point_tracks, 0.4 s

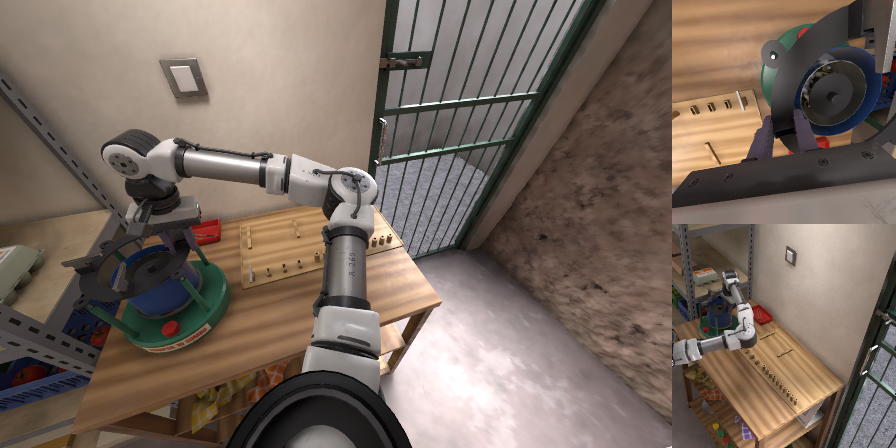R -351 52 516, -10 74 66, -91 19 -36, 27. Base. Camera 616, 0 -73 -68
0: (161.4, 204.0, 0.437)
1: (194.4, 243.3, 0.524)
2: (170.7, 247.9, 0.508)
base: (0.000, 0.000, 0.000)

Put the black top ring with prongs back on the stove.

0: (165.2, 208.1, 0.444)
1: (189.7, 247.5, 0.527)
2: (179.7, 249.4, 0.519)
